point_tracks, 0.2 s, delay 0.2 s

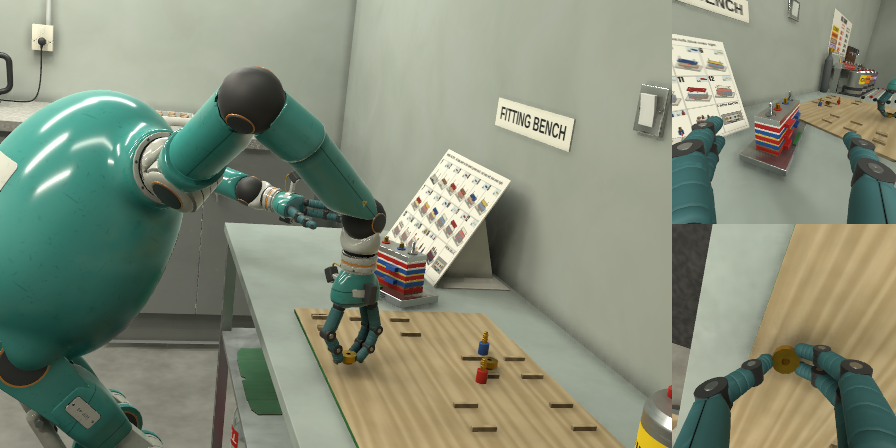R 20 216 1406, -11 96 24, 79 -7 61, 22, tips 0 -20 146, 12 20 146, -12 18 147. L -16 -9 1931, 83 30 -47, -53 15 -83, 126, tips 0 75 145, 12 -74 147, -12 -74 147. Base. Camera 583, 11 -97 -24
0: (355.0, 284.0, 1.377)
1: (337.2, 353.5, 1.393)
2: (356.7, 349.5, 1.419)
3: (0.000, -0.020, 0.146)
4: (0.012, 0.020, 0.146)
5: (-0.012, 0.018, 0.147)
10: (286.5, 203.9, 1.988)
11: (310.4, 223.7, 1.870)
12: (344.5, 214.5, 1.992)
13: (0.000, 0.075, 0.145)
14: (0.012, -0.074, 0.147)
15: (-0.012, -0.074, 0.147)
base: (0.000, 0.000, 0.000)

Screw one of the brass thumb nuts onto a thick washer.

0: (357.3, 264.5, 1.387)
1: (343.7, 333.4, 1.407)
2: (355.1, 330.4, 1.425)
3: (0.000, -0.013, 0.143)
4: (0.012, 0.015, 0.145)
5: (-0.012, 0.013, 0.145)
10: (286.5, 203.8, 1.988)
11: (310.3, 223.7, 1.870)
12: (344.4, 214.5, 1.992)
